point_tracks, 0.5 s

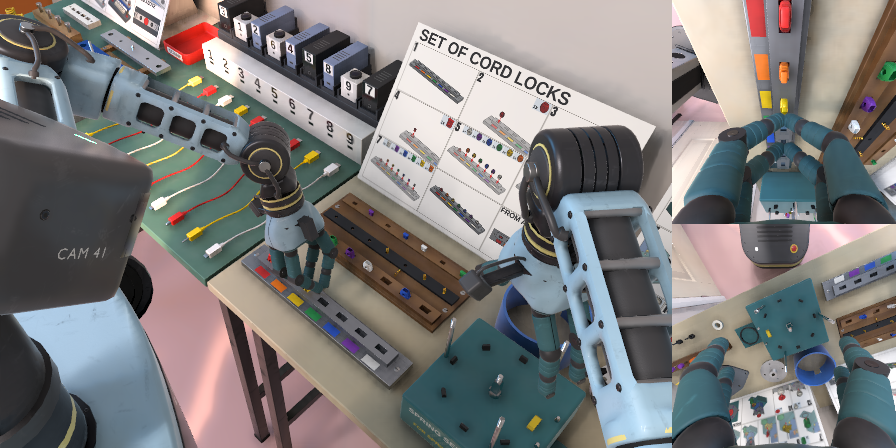R 197 108 636, 2 68 73, -40 -66 63, 112, tips 19 -66 131, 19 66 131, -19 66 131, -19 -66 131. L -37 84 924, 26 81 52, 70 -53 48, 0, tips 18 6 131, 19 -5 131, -19 -6 131, -19 7 131. Base. Camera 791, -2 -68 -73
0: (550.2, 251.3, 0.549)
1: (562.4, 377.4, 0.595)
2: (487.7, 280.2, 0.678)
3: (0.019, -0.066, 0.131)
4: (0.019, 0.066, 0.131)
5: (-0.019, 0.066, 0.131)
6: (-0.019, -0.066, 0.131)
10: (287.2, 213.3, 0.862)
11: (315.5, 274.2, 0.929)
12: (306.1, 281.7, 0.919)
13: (0.018, 0.006, 0.131)
14: (0.019, -0.005, 0.131)
15: (-0.019, -0.006, 0.131)
16: (-0.019, 0.007, 0.131)
base: (0.000, 0.000, 0.000)

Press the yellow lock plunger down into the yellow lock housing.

0: (550.3, 251.3, 0.549)
1: (562.4, 377.4, 0.594)
2: (487.8, 280.2, 0.678)
10: (287.7, 218.9, 0.870)
11: (315.6, 278.9, 0.937)
12: (306.3, 286.4, 0.928)
13: (0.018, -0.011, 0.121)
14: (0.019, 0.020, 0.115)
15: (-0.019, 0.020, 0.115)
16: (-0.019, -0.020, 0.115)
